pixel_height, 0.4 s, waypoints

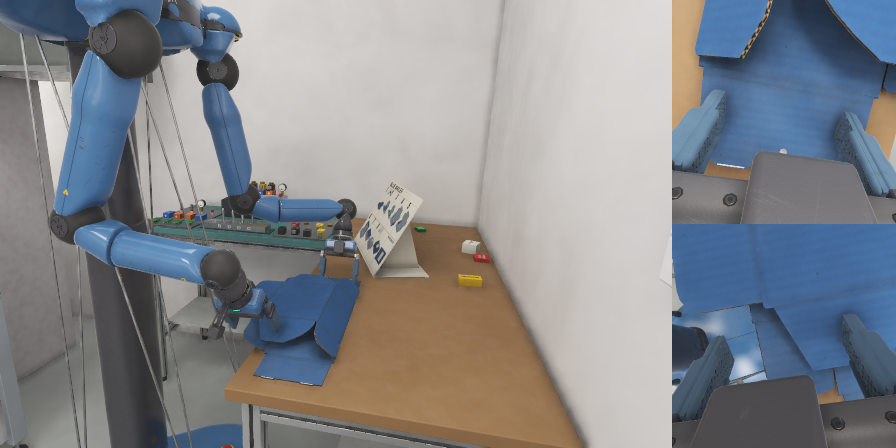R -173 465 853, 17 81 57, 98 -5 -21, 94. L 21 488 1189, -8 91 -41, -98 0 19, 94. Base. Camera 507, 1 25 97, 100 -3 0

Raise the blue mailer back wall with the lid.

R255320048503500502499 L337279016500499500499 B500500500
